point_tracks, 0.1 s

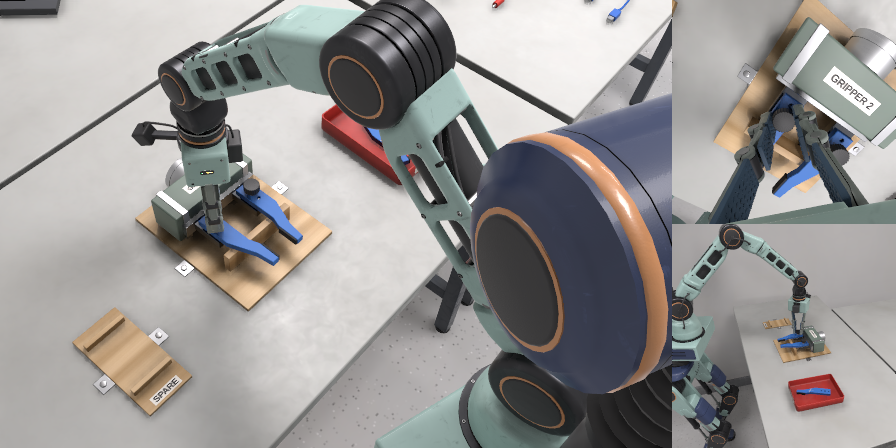R -189 -17 1133, -5 59 81, -18 -80 57, 24. Base. Camera 1845, 5 -59 -81
0: (205.4, 160.6, 1.036)
1: (213.9, 223.2, 1.120)
2: (211.4, 200.7, 1.145)
base: (0.000, 0.000, 0.000)

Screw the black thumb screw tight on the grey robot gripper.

0: (204.9, 160.9, 1.035)
1: (208.6, 221.0, 1.121)
2: (215.8, 203.4, 1.142)
